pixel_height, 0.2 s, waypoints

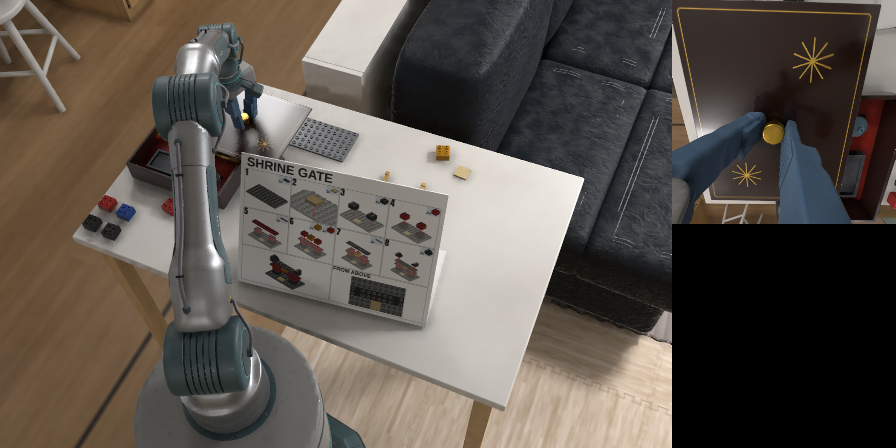R -319 1277 1176, 0 100 1, -67 1 -75, 24. Base. Camera 1376, -6 82 56, 100 7 0

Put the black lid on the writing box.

R234119099500497500476 B500500500
